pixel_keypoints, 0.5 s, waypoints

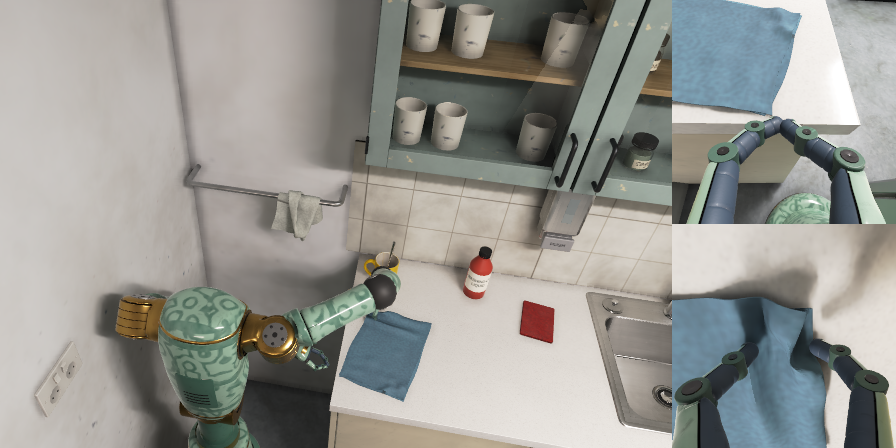R 132 278 1692, -1 71 70, 40 -64 66, 31, tips 0 -21 97, 0 21 97. L -29 390 1490, 79 56 24, -21 62 -76, 0, tips 0 2 94, 0 -5 97. Camera 1307, 5 -77 -64

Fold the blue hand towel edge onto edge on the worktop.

R544590494539632496544618493t500501500i500499500 L453673499487713497489700501t500511501i500493500
